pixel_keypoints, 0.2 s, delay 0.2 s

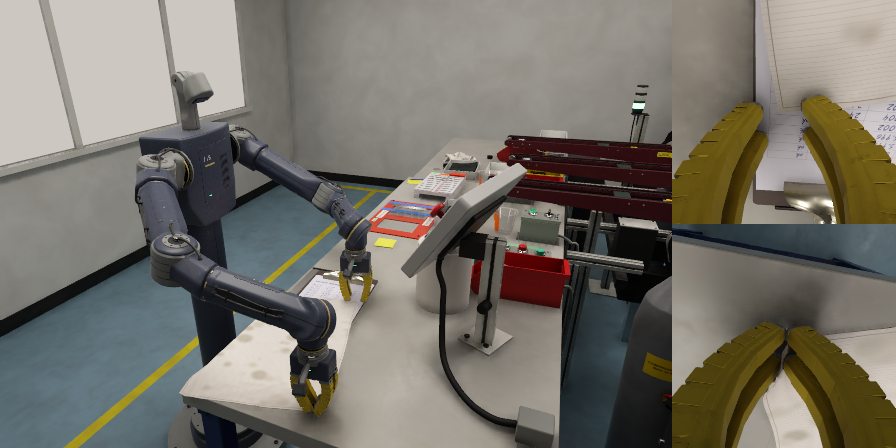R -46 416 1048, 2 92 38, -93 -12 34, 0. L 65 234 1475, 3 92 38, -98 -4 18, 32. Camera 1661, -3 -92 -38

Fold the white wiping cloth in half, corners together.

R477708500482773501476770499 L519561502512609501525611502
